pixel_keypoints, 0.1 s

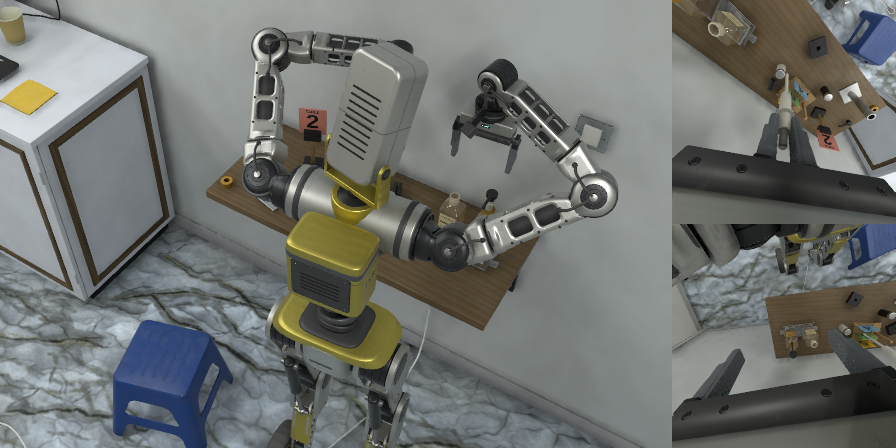R 310 -140 1705, -2 68 73, -90 -33 29, 110. L 138 -267 1978, -1 52 85, -100 -6 2, 14. Base. Camera 1660, 2 -68 -73

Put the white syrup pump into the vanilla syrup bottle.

R652335500673415500615387500 L579295494571344494579344494 B500500500
